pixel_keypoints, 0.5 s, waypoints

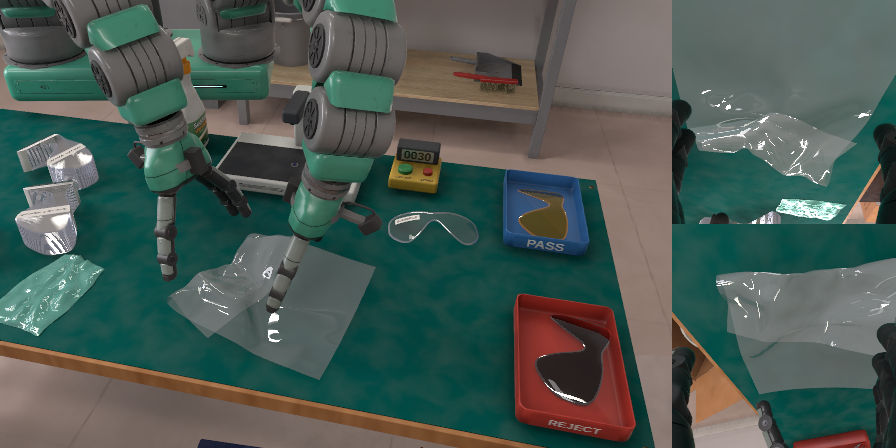R -177 16 811, 22 83 51, 48 -55 68, 126, tips 0 -75 146, 12 74 147, -12 74 147. L -57 53 816, -29 69 66, -29 60 -75, 126, tips 0 76 145, 12 -74 146, -12 -74 146. Camera 621, 1 -80 -60

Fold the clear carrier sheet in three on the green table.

R337409508335565519397489497t500514500i500486500m500485500 L477474491432609507480530482t500485500i500515500m500515500
